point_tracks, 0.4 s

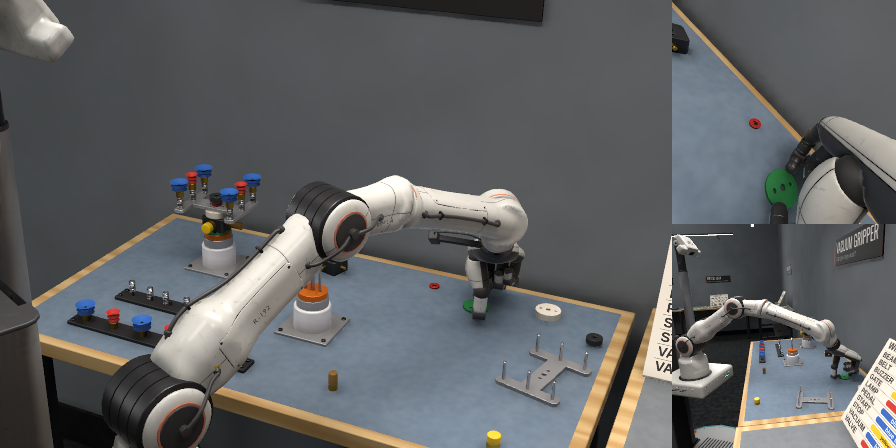R 284 169 1890, -2 91 41, 16 -40 90, 27, tips 23 34 155, 23 101 156, 9 63 92, -14 59 82, -31 58 74. Camera 917, 1 -91 -41
0: (481.5, 253.5, 1.841)
1: (476.5, 313.2, 1.869)
2: (477.1, 302.0, 1.911)
3: (0.023, 0.034, 0.155)
4: (0.023, 0.101, 0.156)
5: (0.009, 0.063, 0.092)
6: (-0.014, 0.059, 0.082)
7: (-0.031, 0.058, 0.074)

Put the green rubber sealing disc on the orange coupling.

0: (481.6, 250.8, 1.840)
1: (476.7, 308.7, 1.874)
2: (477.1, 301.3, 1.902)
3: (0.024, 0.038, 0.153)
4: (0.024, 0.096, 0.155)
6: (-0.015, 0.060, 0.082)
7: (-0.030, 0.058, 0.074)
